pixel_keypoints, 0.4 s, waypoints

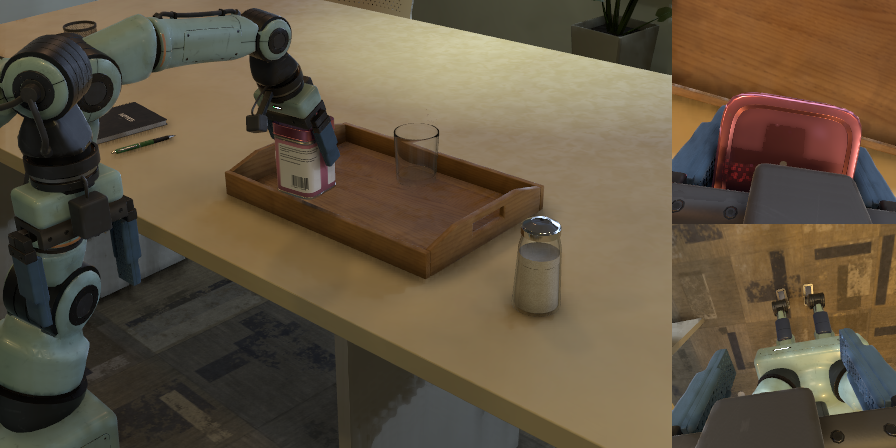R -252 67 987, 4 89 46, -70 35 -63, 94. L -45 -120 1553, 27 67 69, 79 26 -56, 85. Camera 747, -3 -89 -46

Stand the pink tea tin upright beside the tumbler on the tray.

R231436500 L515282557558376552514355552
